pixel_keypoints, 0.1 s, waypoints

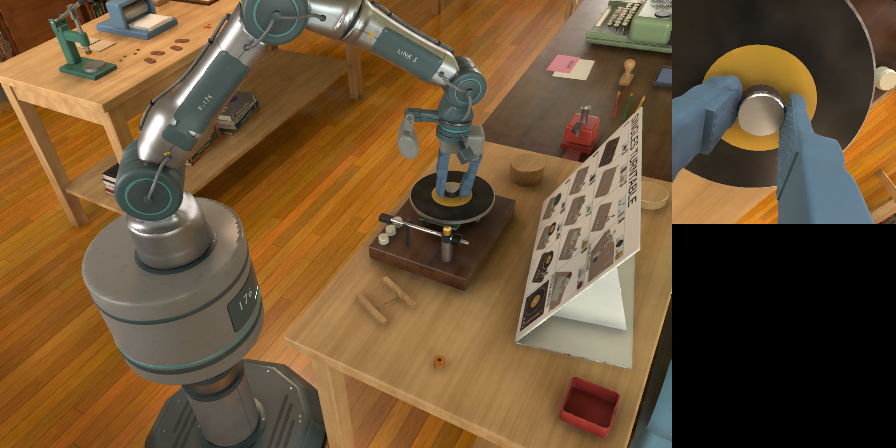R 231 -75 1268, -2 77 64, -100 -7 6, 32. Base. Camera 876, -10 -77 -63

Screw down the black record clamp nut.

R615375501617449499600435515 B500499500
